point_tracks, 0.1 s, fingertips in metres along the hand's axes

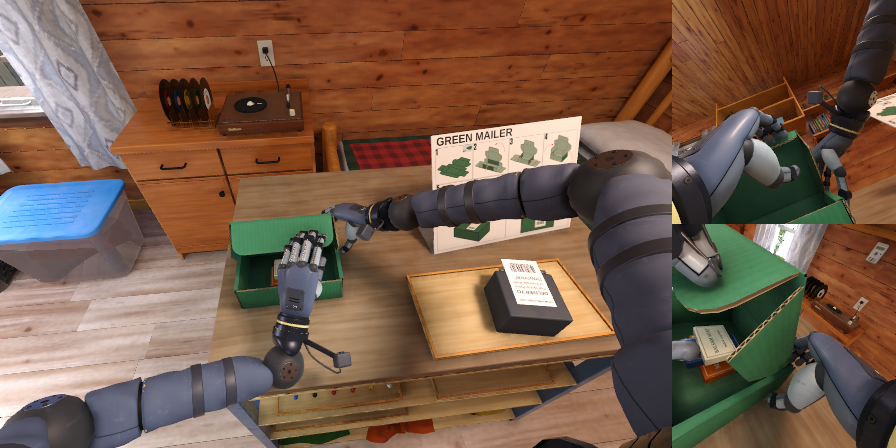R -7 37 760, -36 64 68, -67 -68 30, 58, tips 15 9 124, 22 80 126, 3 85 125, -13 85 122, -28 87 109. L -30 53 613, 26 -60 76, 2 79 61, 49, tips 15 -13 124, 19 -76 126, 4 -79 125, -13 -81 121, -27 -81 109. Base. Head -12 46. Camera 632, 0 -69 -72
0: (350.9, 204.8, 0.679)
1: (342.5, 248.6, 0.748)
2: (321.9, 226.9, 0.772)
3 thumb: (0.015, 0.009, 0.124)
4 index: (0.022, 0.080, 0.126)
5 middle: (0.003, 0.085, 0.125)
6 ring: (-0.013, 0.085, 0.122)
7 little: (-0.028, 0.087, 0.109)
10: (299.6, 295.3, 0.522)
11: (321.0, 261.3, 0.635)
12: (319.2, 236.1, 0.592)
13 thumb: (0.015, -0.013, 0.124)
14 index: (0.019, -0.076, 0.126)
15 middle: (0.004, -0.079, 0.125)
16 ring: (-0.013, -0.081, 0.121)
17 little: (-0.027, -0.081, 0.109)
base: (0.000, 0.000, 0.000)
head: (-0.218, 0.803)

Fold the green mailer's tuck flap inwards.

0: (350.6, 205.8, 0.679)
1: (342.2, 249.4, 0.748)
2: (321.7, 228.1, 0.771)
4 index: (0.022, 0.077, 0.125)
6 ring: (-0.012, 0.085, 0.121)
7 little: (-0.028, 0.086, 0.109)
10: (301.4, 296.4, 0.520)
11: (322.3, 267.7, 0.638)
12: (319.9, 238.7, 0.597)
13 thumb: (0.015, -0.014, 0.124)
14 index: (0.020, -0.079, 0.125)
15 middle: (0.005, -0.089, 0.123)
16 ring: (-0.011, -0.087, 0.119)
17 little: (-0.028, -0.082, 0.109)
